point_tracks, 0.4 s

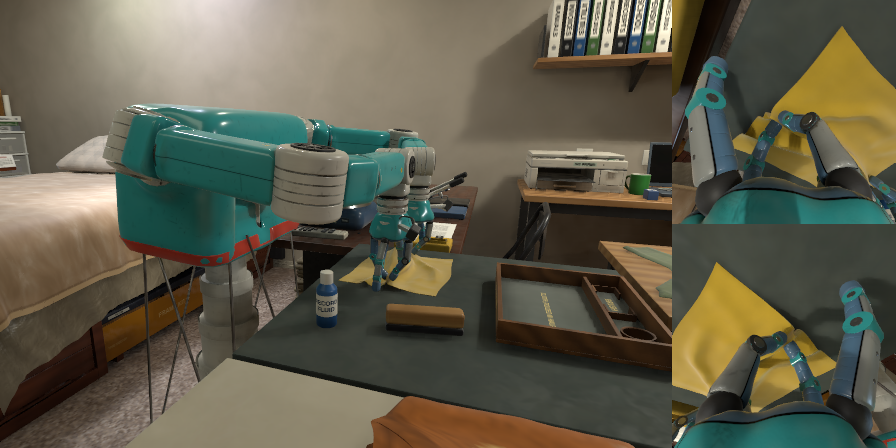R 108 100 832, 0 97 22, -89 -10 44, 0, tips 0 -5 124, 75 0 122, 0 9 124, -75 0 122. L 190 64 1015, -1 97 23, 89 11 -44, 0, tips 0 1 122, 76 0 122, 0 -13 121, -75 0 122. Base. Camera 1095, 0 -97 -23
0: (391.1, 214.0, 0.805)
1: (393.8, 273.7, 0.827)
2: (384.3, 272.2, 0.836)
3: (0.000, -0.005, 0.124)
4: (0.075, 0.000, 0.122)
5: (0.000, 0.009, 0.124)
6: (-0.075, 0.000, 0.122)
10: (415.3, 200.5, 0.987)
11: (416.9, 249.6, 1.010)
12: (408.9, 248.5, 1.019)
13: (0.000, 0.001, 0.122)
14: (0.076, 0.000, 0.122)
15: (0.000, -0.013, 0.121)
16: (-0.075, 0.000, 0.122)
base: (0.000, 0.000, 0.000)

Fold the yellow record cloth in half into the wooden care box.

0: (392.2, 204.6, 0.800)
1: (394.9, 264.9, 0.823)
2: (385.3, 263.4, 0.831)
3: (0.000, 0.006, 0.118)
4: (0.076, 0.000, 0.121)
5: (0.000, -0.005, 0.116)
10: (416.0, 192.6, 0.981)
11: (417.6, 242.2, 1.004)
12: (409.5, 241.1, 1.013)
13: (0.000, -0.005, 0.118)
14: (0.075, 0.000, 0.122)
15: (0.000, -0.004, 0.117)
